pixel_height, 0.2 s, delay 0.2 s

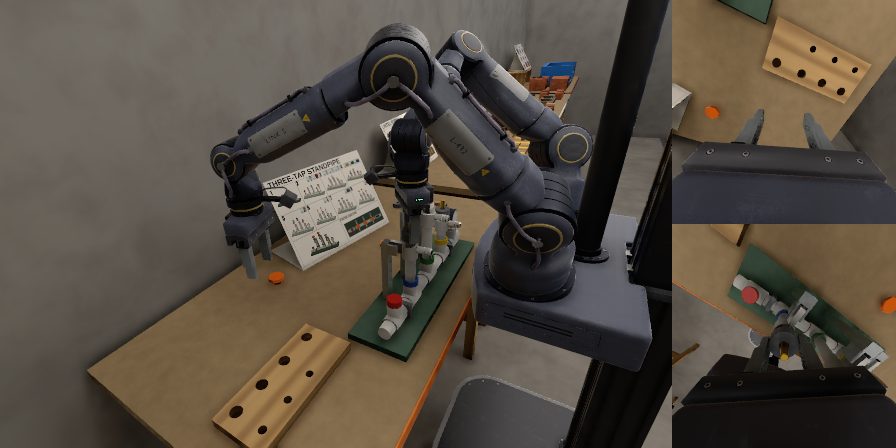R 137 401 718, 0 100 -1, -10 0 100, 39. L -193 387 617, 0 100 1, -28 1 -96, 56. Base. Camera 628, -4 45 89, 100 9 0

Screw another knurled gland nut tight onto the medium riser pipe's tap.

R410232227500545500489 B500500500
